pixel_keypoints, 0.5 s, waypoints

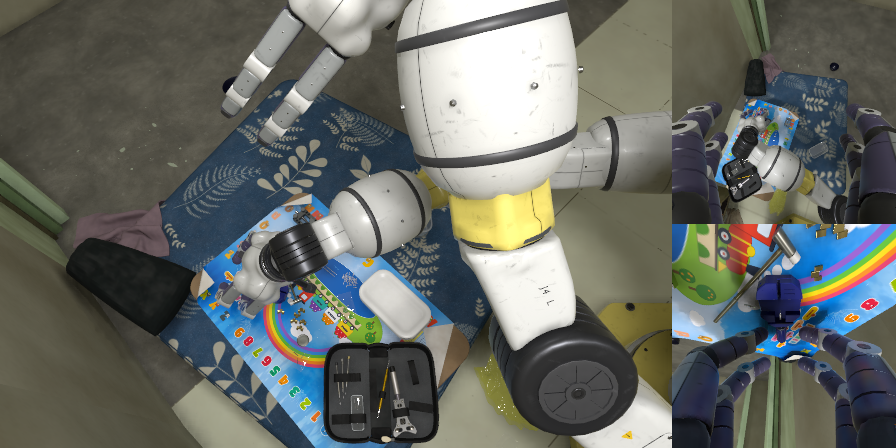R -222 129 1142, -46 23 86, -33 85 -41, 50, tips 29 -38 235, 29 37 234, -29 37 234, -29 -37 235. L -55 -230 668, -44 17 88, 47 -79 38, 202, tips 29 117 235, 29 -117 235, -29 -117 235, -29 117 235. Camera 1454, -9 -46 -88

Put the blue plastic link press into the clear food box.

R424570506413564504403599507t500505500i500496500m500495500r500505500 L497183501
